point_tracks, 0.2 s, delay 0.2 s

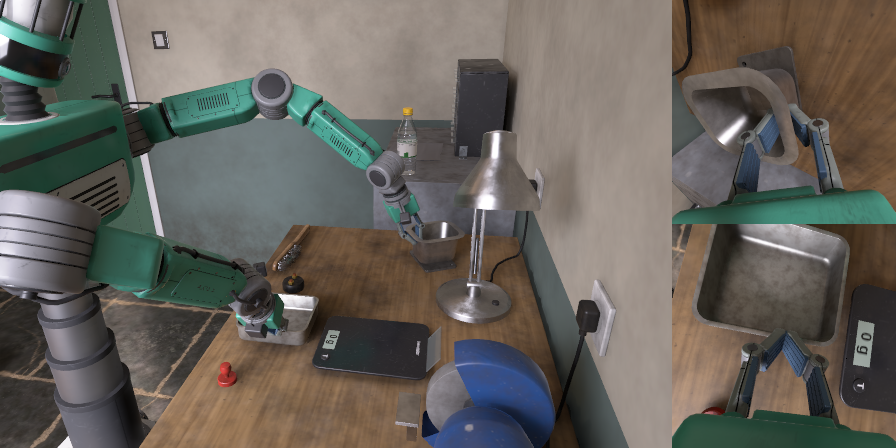R -123 214 984, 15 51 85, 98 4 -20, 0. L 211 39 1277, 41 79 46, -88 48 -3, 4. Base. Camera 642, -4 -91 -41
0: (257.9, 307.0, 0.882)
1: (270.2, 327.8, 0.986)
2: (279.5, 328.7, 0.982)
10: (398.7, 201.1, 1.222)
11: (410.8, 239.8, 1.277)
12: (418.6, 235.5, 1.278)
base: (0.000, 0.000, 0.000)

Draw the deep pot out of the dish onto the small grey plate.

0: (258.3, 308.6, 0.885)
1: (270.2, 329.4, 0.989)
2: (279.6, 330.3, 0.985)
10: (399.0, 200.8, 1.222)
11: (411.6, 239.2, 1.277)
12: (418.2, 235.6, 1.277)
